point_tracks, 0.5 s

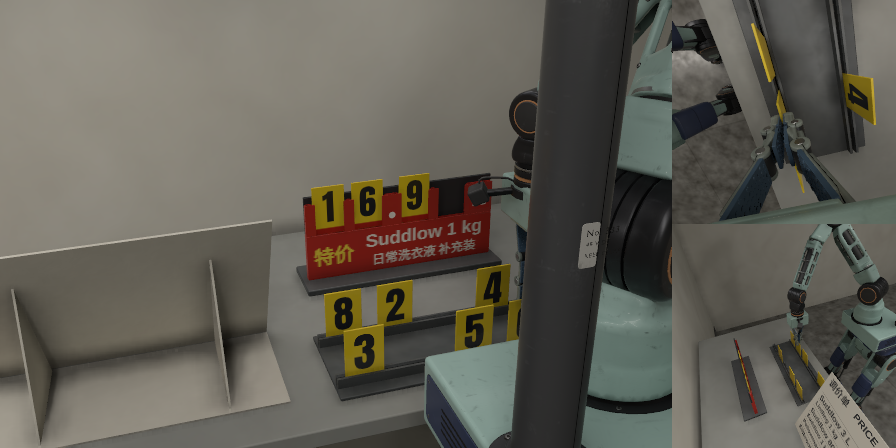R 285 106 1070, 4 91 41, -26 -39 89, 2. Base. Camera 634, -4 -91 -40
0: (532.9, 220.6, 1.021)
1: (530.9, 298.0, 1.061)
2: (523.5, 290.9, 1.080)
base: (0.000, 0.000, 0.000)

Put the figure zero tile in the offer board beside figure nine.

0: (535.4, 188.8, 1.003)
1: (532.9, 268.3, 1.043)
2: (526.1, 262.3, 1.061)
